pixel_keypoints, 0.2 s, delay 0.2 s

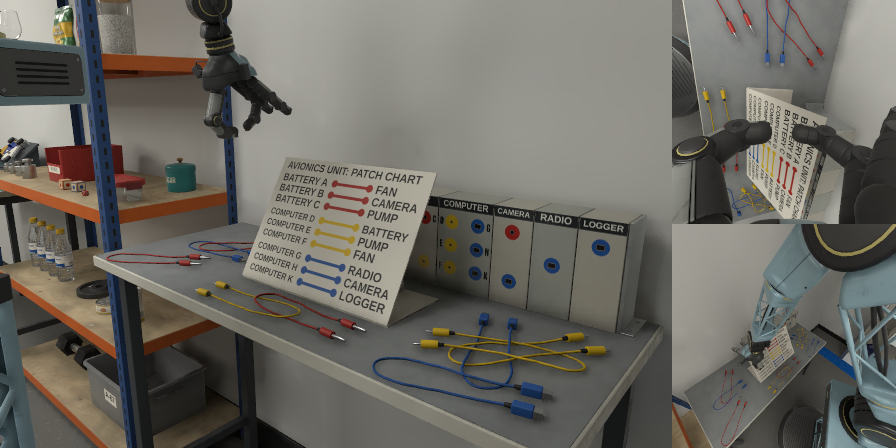R -211 -207 1191, 16 87 47, 60 -47 65, 22, tips 0 -26 157, 30 123 158, 0 19 159, -30 123 158. Base. Camera 412, -1 -97 -24

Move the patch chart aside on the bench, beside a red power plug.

R400286488406369494424358489t500501500i500502498m500503501r500502498 B500500500
